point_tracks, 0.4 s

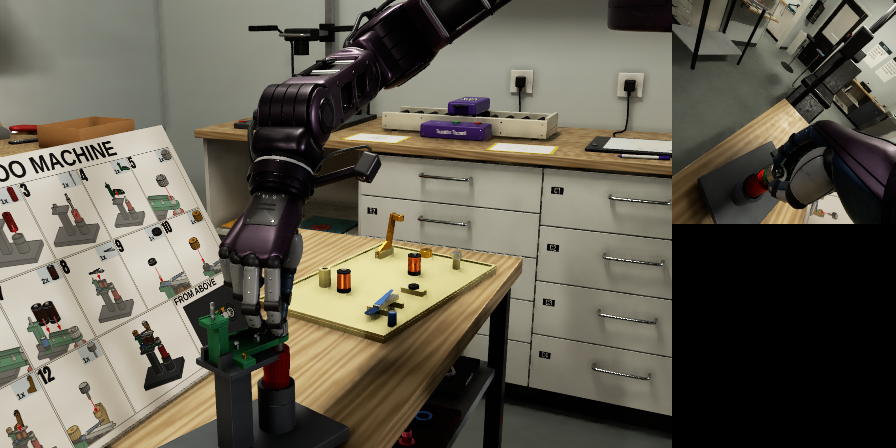R -56 89 701, 1 96 28, -31 27 -91, 15, tips 11 26 104, 20 54 105, 5 54 104, -8 34 52, -17 33 47. Base. Camera 402, 0 -96 -27
0: (270.4, 193.0, 0.668)
1: (282.1, 310.6, 0.717)
2: (267.7, 324.9, 0.685)
3: (0.011, 0.026, 0.104)
4: (0.020, 0.054, 0.105)
5: (0.005, 0.054, 0.104)
6: (-0.008, 0.034, 0.052)
7: (-0.017, 0.033, 0.047)
base: (0.000, 0.000, 0.000)

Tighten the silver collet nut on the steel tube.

0: (271.4, 191.9, 0.668)
1: (281.9, 313.6, 0.708)
2: (267.9, 320.6, 0.692)
3: (0.015, 0.041, 0.098)
4: (0.019, 0.046, 0.103)
5: (0.005, 0.047, 0.101)
6: (-0.008, 0.034, 0.049)
7: (-0.017, 0.033, 0.044)
